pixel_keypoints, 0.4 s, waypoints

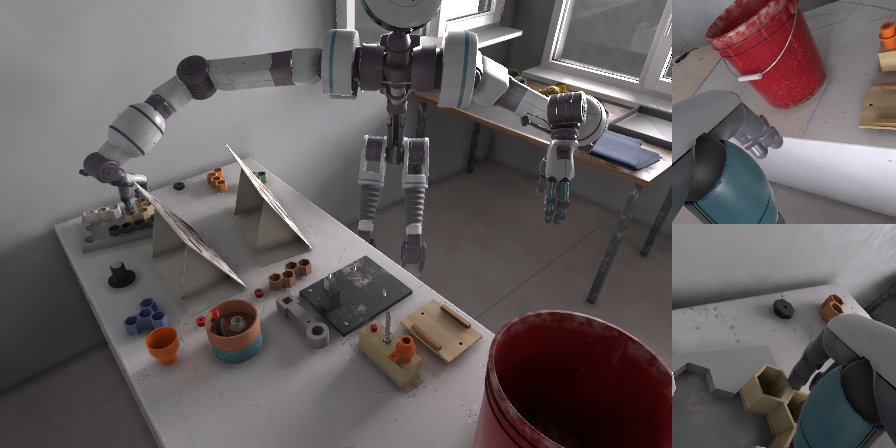R -728 -70 1738, 4 82 58, 40 -54 74, 42, tips 22 16 153, 22 101 155, 9 55 78. L 574 -59 1271, 2 81 59, 16 -58 80, 119, tips 21 14 152, 30 -130 154, 6 -130 154. Base. Camera 1028, -2 -81 -59

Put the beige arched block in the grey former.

R297433505301479508310470501t502527496i503473496m500500500 L719408500 B500500500
